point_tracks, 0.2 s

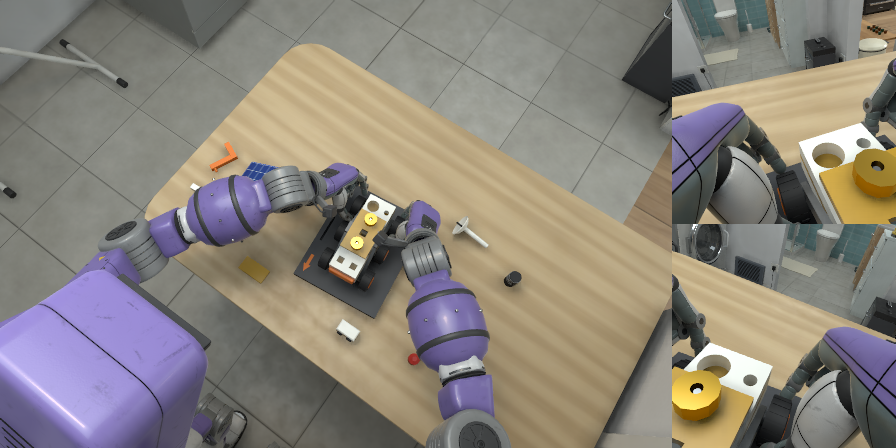R 132 4 1072, -30 17 94, 50 -81 30, 26, tips 15 18 124, 16 73 125, 6 44 73, -10 40 65. L 42 -44 1089, 35 50 79, -49 82 -30, 34, tips 15 -13 125, 15 -80 125, 6 -44 74, -10 -40 66. Base. Camera 1058, 0 -34 -94
0: (425.6, 214.3, 0.959)
1: (393.6, 233.9, 1.065)
2: (403.8, 215.8, 1.079)
3: (0.015, 0.018, 0.124)
4: (0.016, 0.073, 0.125)
5: (0.006, 0.044, 0.073)
6: (-0.010, 0.040, 0.065)
10: (335.1, 168.7, 0.994)
11: (349.1, 212.6, 1.081)
12: (361.3, 191.8, 1.097)
13: (0.015, -0.013, 0.125)
14: (0.015, -0.080, 0.125)
15: (0.006, -0.044, 0.074)
16: (-0.010, -0.040, 0.066)
base: (0.000, 0.000, 0.000)

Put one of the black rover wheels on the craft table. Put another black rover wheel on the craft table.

0: (424.7, 214.2, 0.961)
1: (392.1, 235.3, 1.066)
2: (403.9, 214.3, 1.082)
3: (0.015, 0.014, 0.125)
4: (0.015, 0.080, 0.125)
5: (0.006, 0.044, 0.074)
6: (-0.010, 0.040, 0.067)
10: (335.6, 169.4, 0.995)
11: (349.4, 213.2, 1.082)
12: (361.7, 192.4, 1.098)
15: (0.006, -0.044, 0.075)
16: (-0.010, -0.040, 0.067)
